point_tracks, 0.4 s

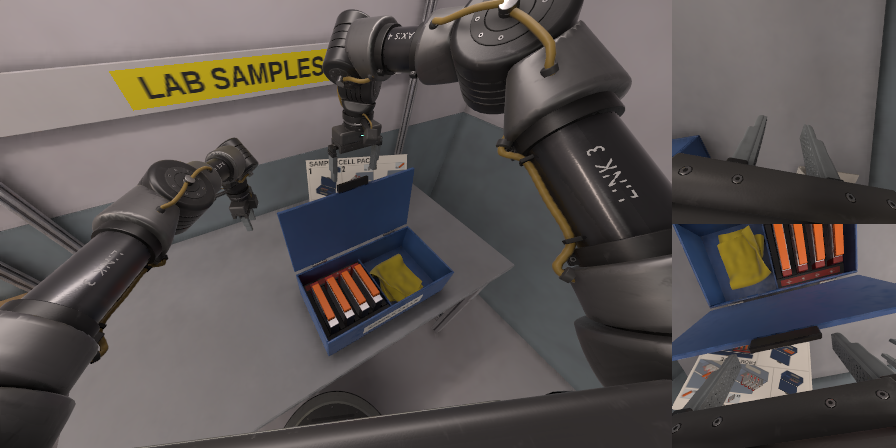R 49 -144 602, 0 69 73, -88 34 -32, 110. L -301 -6 791, 0 68 73, -8 -73 68, 42. Base. Head -6 47. Camera 1547, 0 -68 -73
0: (356.2, 124.5, 0.514)
1: (373.2, 163.2, 0.623)
2: (331.6, 176.0, 0.581)
10: (239.1, 195.0, 0.703)
11: (251.3, 215.2, 0.812)
12: (248.1, 227.9, 0.770)
base: (0.000, 0.000, 0.000)
head: (-0.098, 0.819)

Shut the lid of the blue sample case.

0: (355.5, 128.6, 0.521)
1: (372.4, 166.2, 0.629)
2: (331.3, 179.1, 0.588)
10: (239.0, 195.1, 0.704)
11: (251.3, 215.3, 0.813)
12: (248.1, 227.9, 0.770)
